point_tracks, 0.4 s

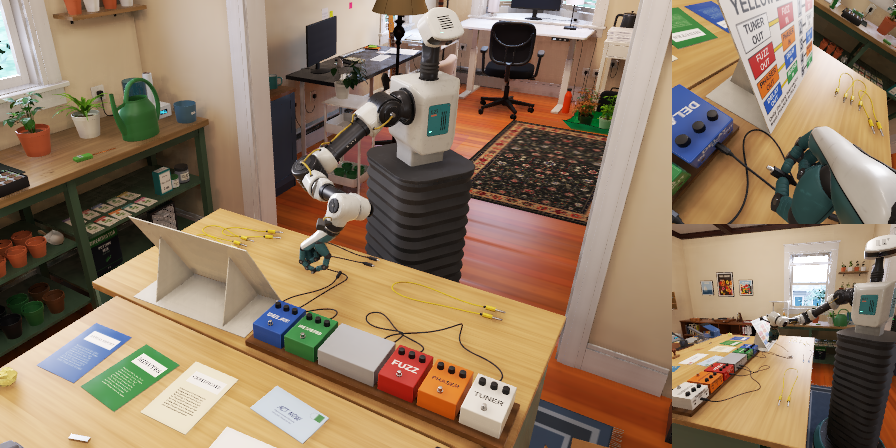R -59 142 1692, 10 97 22, -88 -2 48, 1, tips 18 35 106, 19 56 108, 7 45 63, -10 43 56, -22 42 51. Base. Camera 1051, 0 -88 -48
0: (310.4, 231.8, 1.666)
1: (317.9, 271.3, 1.688)
2: (311.9, 270.8, 1.697)
3: (0.018, 0.035, 0.106)
4: (0.019, 0.056, 0.108)
5: (0.007, 0.045, 0.063)
6: (-0.010, 0.043, 0.056)
7: (-0.022, 0.042, 0.051)
base: (0.000, 0.000, 0.000)

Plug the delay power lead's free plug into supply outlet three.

0: (309.6, 231.1, 1.668)
1: (317.1, 270.6, 1.690)
2: (311.3, 270.2, 1.699)
3: (0.019, 0.041, 0.104)
4: (0.020, 0.048, 0.103)
7: (-0.021, 0.042, 0.051)
base: (0.024, 0.015, 0.000)
